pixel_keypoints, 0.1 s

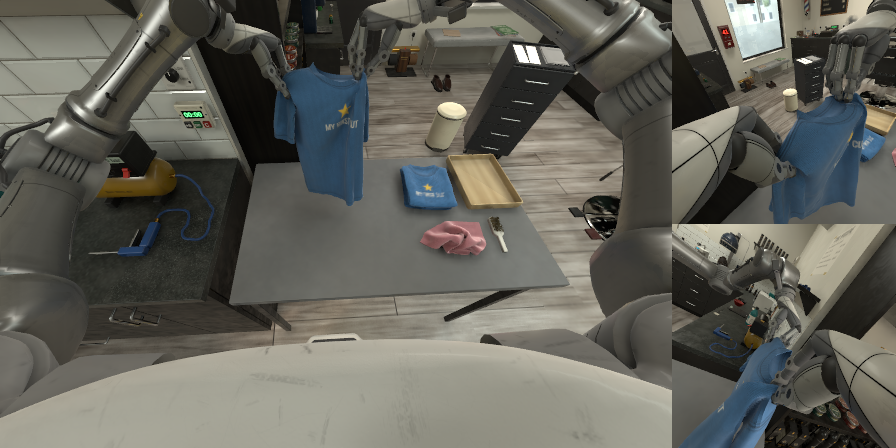R 56 -345 509, -34 52 78, -93 -32 -20, 0, tips 17 40 136, 26 54 136, 10 59 138, -11 51 132. L -115 -316 529, 41 63 66, -39 77 -50, 0, tips 17 -44 135, 24 -56 136, 8 -55 136, -11 -52 132. Base. Camera 681, 0 -54 -84

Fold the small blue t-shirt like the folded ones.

R552185529527283520520277519t506542479i492478489m495483491r500500500 L415185449444288468449282469t503474490i498517493m498509496r500499500 B500500500
